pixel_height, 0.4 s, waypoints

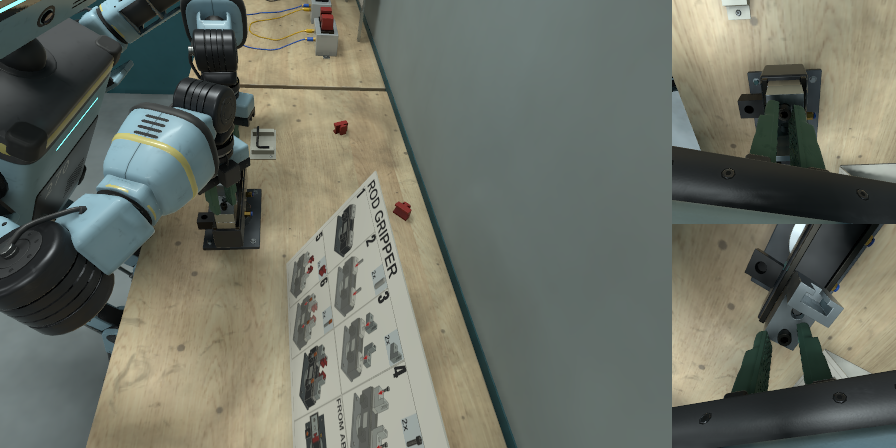R -167 550 513, -1 100 -1, 65 1 76, 26. L -184 548 683, 0 100 0, 99 0 -17, 12. Base. Camera 694, 7 75 65, 100 -9 0

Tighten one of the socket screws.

R222202144500501500481 L229145144500500500488 B500500500
